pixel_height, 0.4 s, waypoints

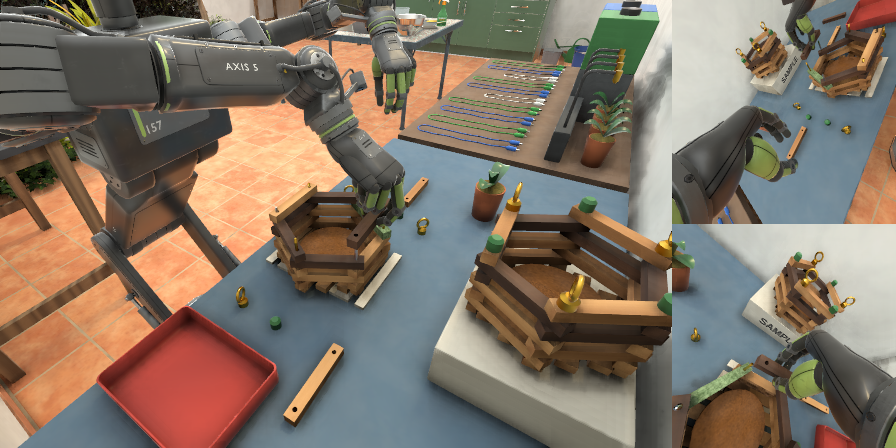R 53 335 450, -1 100 -1, 83 0 -55, 13, tips 15 32 125, 25 59 126, 6 60 125, -10 43 56, -22 42 51. L 103 280 785, -1 100 -1, -37 1 93, 34, tips 15 -22 125, 24 -71 125, 6 -71 125, -10 -40 66, -21 -39 60. Base. Camera 482, -2 62 78, 100 3 0

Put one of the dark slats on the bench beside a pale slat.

R364291132500500500487t503514496i498492497m500495498r500500500l501499500 L385103202500500500499t500501500i500500500r500499499l500499499 B500500500
